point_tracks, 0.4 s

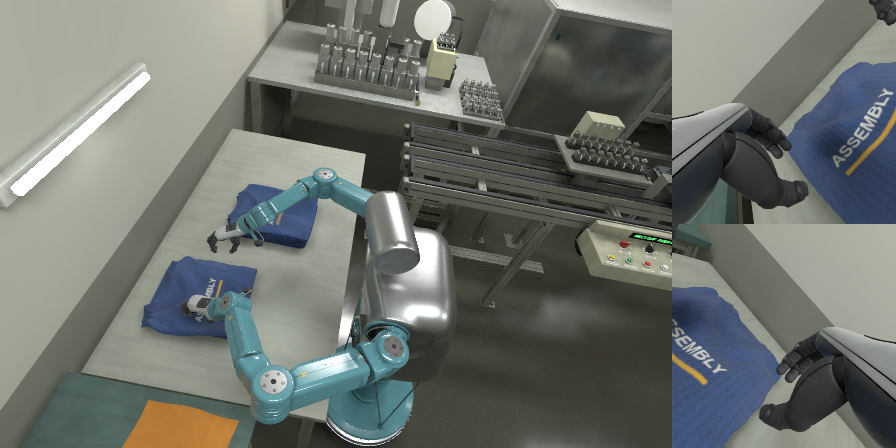R -405 93 1336, -31 66 69, -95 -14 -29, 42, tips 15 19 124, 21 75 125, 4 75 125. L -422 286 1156, -30 60 74, 90 43 2, 42, tips 15 -18 124, 21 -76 125, 4 -76 125. Base. Camera 1219, 13 -67 -73
0: (226.3, 227.2, 1.254)
1: (231.4, 249.8, 1.345)
2: (213.7, 247.8, 1.327)
3: (0.015, 0.019, 0.124)
4: (0.021, 0.075, 0.125)
5: (0.004, 0.075, 0.125)
10: (201.0, 297.3, 1.068)
11: (208.8, 318.9, 1.157)
12: (190.6, 310.5, 1.156)
13: (0.015, -0.018, 0.124)
14: (0.021, -0.076, 0.125)
15: (0.004, -0.076, 0.125)
base: (0.000, 0.000, 0.000)

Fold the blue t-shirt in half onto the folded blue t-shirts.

0: (249.9, 238.7, 1.255)
1: (254.4, 260.8, 1.346)
2: (237.2, 258.1, 1.333)
10: (229.9, 300.3, 1.091)
11: (236.6, 321.6, 1.180)
12: (218.1, 314.6, 1.177)
